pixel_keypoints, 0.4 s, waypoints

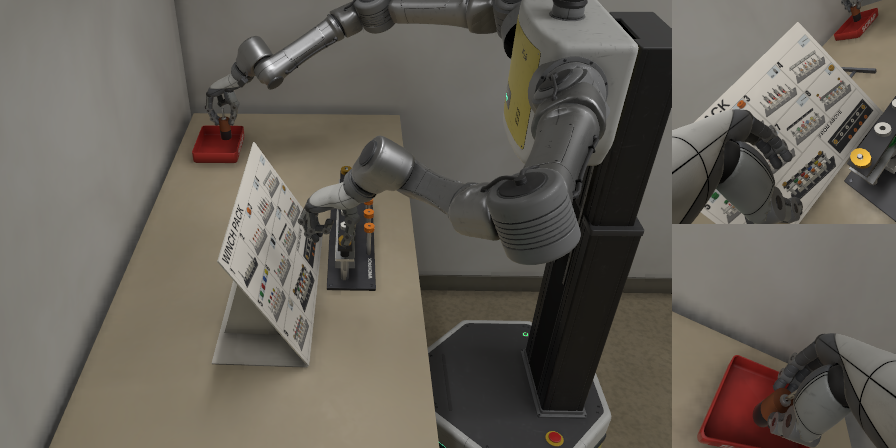R -324 -301 1899, 1 80 59, -96 -16 23, 24, tips 15 30 134, 25 70 135, 7 71 135, -11 47 60. L -10 26 1307, 1 80 59, 93 21 -30, 44, tips 14 -21 134, 26 -81 135, 7 -81 136, -11 -44 71. Base. Camera 988, 0 -81 -59

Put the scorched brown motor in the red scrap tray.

R384284499394343500384341498t499519494i499492498m500488495r500500500 L496441499509522500483512498t500500500i500500500m500500500r500500500 B517496500
